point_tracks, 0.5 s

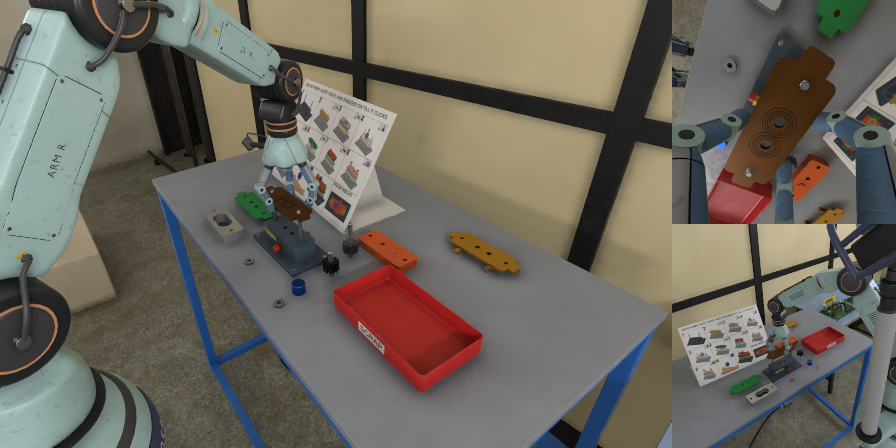R -99 -54 922, 4 84 54, 82 -33 46, 68, tips 0 -47 147, 34 20 147, -34 20 146. Base. Camera 568, -4 -84 -53
0: (283.3, 145.8, 0.857)
1: (271.0, 204.4, 0.901)
2: (306.7, 191.8, 0.942)
3: (0.000, -0.047, 0.147)
4: (0.034, 0.020, 0.147)
5: (-0.034, 0.020, 0.146)
base: (0.000, 0.000, 0.000)

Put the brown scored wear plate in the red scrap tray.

0: (282.2, 137.1, 0.847)
1: (272.8, 195.7, 0.895)
2: (302.9, 185.5, 0.928)
3: (0.000, -0.035, 0.146)
4: (0.033, 0.013, 0.145)
5: (-0.033, 0.013, 0.145)
